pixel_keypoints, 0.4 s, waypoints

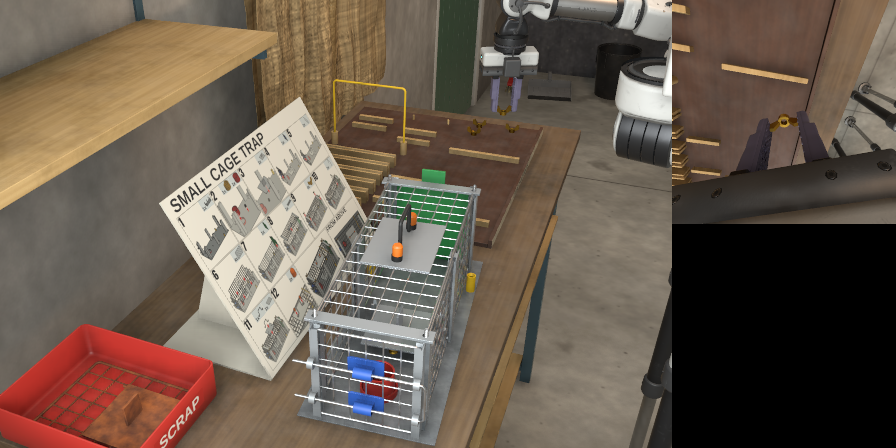R 357 -252 1547, 2 86 51, 100 -2 -1, 31. Base. Camera 732, -2 -86 -51

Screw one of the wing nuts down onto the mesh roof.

R663225388654319390663316395 B500500500
